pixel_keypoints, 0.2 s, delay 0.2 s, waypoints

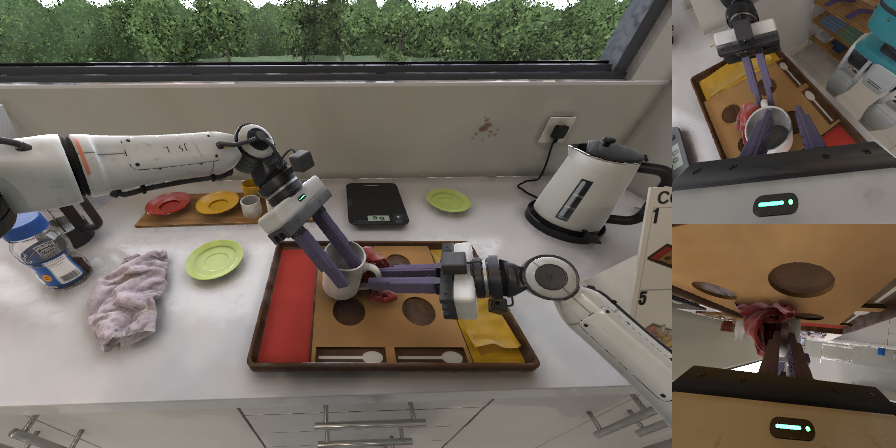R 79 105 504, -87 11 48, -33 59 -73, 14. L 19 83 470, 59 77 22, -46 55 -70, 42. Base. Head -3 39. Camera 469, 0 -78 -63

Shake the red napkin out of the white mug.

R604578497539573487537584507 L474493498504592496521554504 B500500500 E497501
